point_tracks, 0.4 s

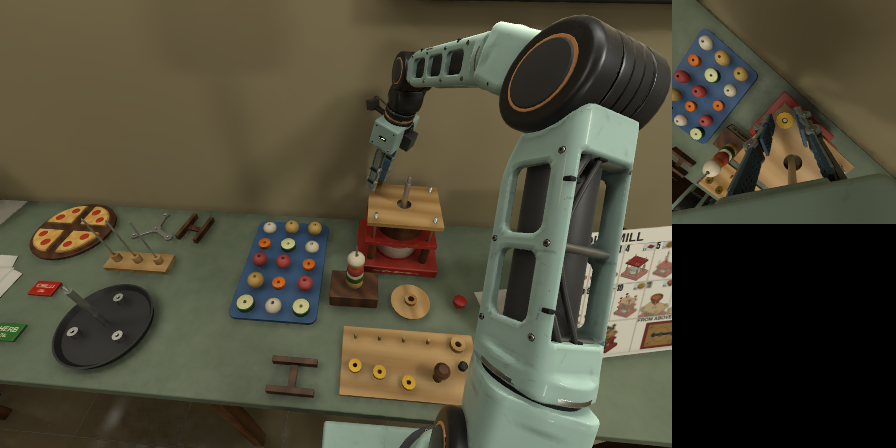R 107 -118 793, -14 60 79, 63 -57 54, 36. Base. Head 4 46. Camera 705, 0 -69 -72
0: (389.2, 140.2, 0.698)
1: (370.2, 183.0, 0.778)
2: (382.1, 172.5, 0.808)
base: (0.000, 0.000, 0.000)
head: (0.071, 0.804)

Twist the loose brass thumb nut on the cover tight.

0: (390.7, 137.9, 0.707)
1: (376.0, 183.0, 0.780)
2: (376.2, 173.0, 0.808)
